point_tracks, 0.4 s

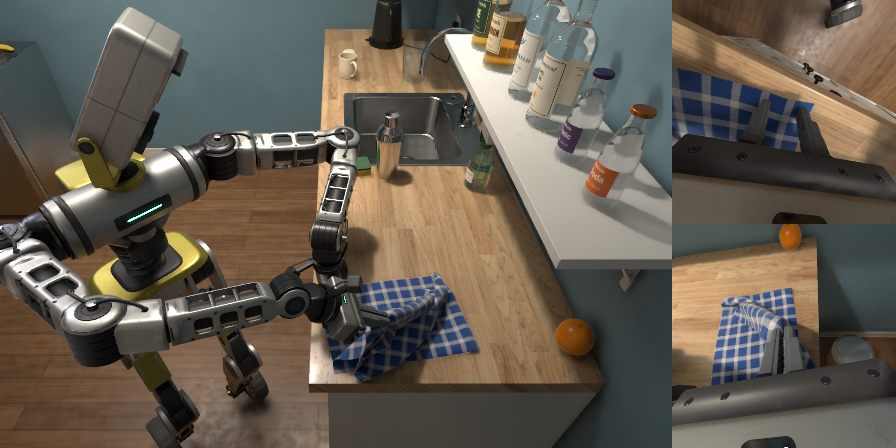R 87 184 851, 80 30 52, 22 66 -72, 4. L -20 179 1060, 0 73 68, -22 -66 72, 35. Camera 1775, 0 -74 -68
0: (330.1, 305.2, 0.789)
1: (378.2, 313.1, 0.860)
2: (381.9, 323.1, 0.843)
10: (326.0, 264.1, 0.978)
11: (324.3, 288.8, 1.079)
12: (329.0, 306.7, 1.040)

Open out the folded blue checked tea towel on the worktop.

0: (330.1, 305.2, 0.789)
1: (378.1, 312.8, 0.861)
2: (382.0, 323.5, 0.842)
10: (326.1, 264.8, 0.981)
11: (324.7, 290.8, 1.078)
12: (328.7, 305.7, 1.046)
